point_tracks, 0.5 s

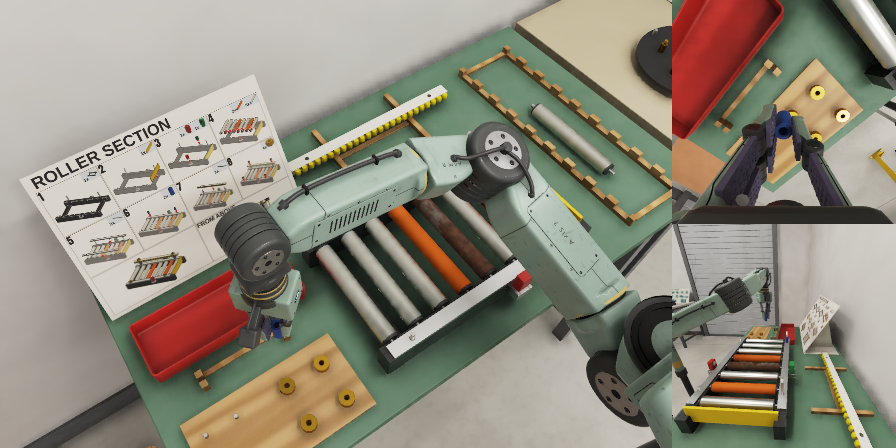R -90 154 864, 3 54 84, 97 19 -15, 15. Base. Camera 1815, -2 -55 -84
0: (265.6, 289.0, 0.763)
1: (264.7, 321.8, 0.867)
2: (286.8, 326.7, 0.862)
base: (0.000, 0.000, 0.000)

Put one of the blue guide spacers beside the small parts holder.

0: (206.2, 351.4, 0.739)
1: (213.8, 379.5, 0.840)
2: (232.5, 380.8, 0.839)
